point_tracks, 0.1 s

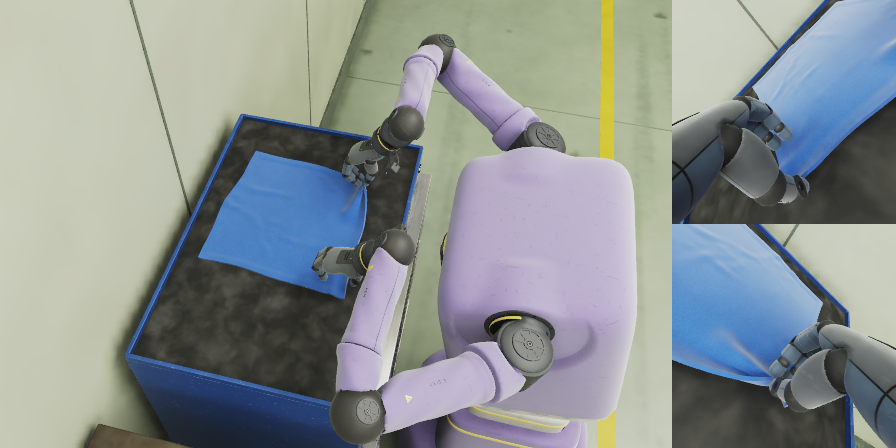R 61 -97 1479, 10 62 78, -94 -21 29, 0, tips 18 35 104, 26 50 106, 7 50 106. L 7 105 1331, -5 59 81, 94 30 -16, 45, tips 17 -10 105, 26 -70 107, 7 -70 107. Camera 1160, 0 -60 -80
0: (358.3, 140.5, 1.386)
1: (366.4, 180.2, 1.476)
2: (357.9, 178.5, 1.481)
3: (0.018, 0.035, 0.104)
4: (0.026, 0.050, 0.106)
5: (0.007, 0.050, 0.106)
10: (342.4, 241.6, 1.235)
11: (353.9, 280.6, 1.326)
12: (323.4, 270.4, 1.336)
13: (0.017, -0.010, 0.105)
14: (0.026, -0.070, 0.107)
15: (0.007, -0.070, 0.107)

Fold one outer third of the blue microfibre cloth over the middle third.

0: (358.2, 140.6, 1.386)
1: (366.4, 180.2, 1.476)
2: (357.8, 178.5, 1.482)
3: (0.019, 0.047, 0.099)
4: (0.026, 0.040, 0.101)
5: (0.007, 0.045, 0.104)
10: (342.1, 245.0, 1.244)
11: (353.7, 283.5, 1.335)
12: (323.3, 273.5, 1.345)
13: (0.017, -0.009, 0.105)
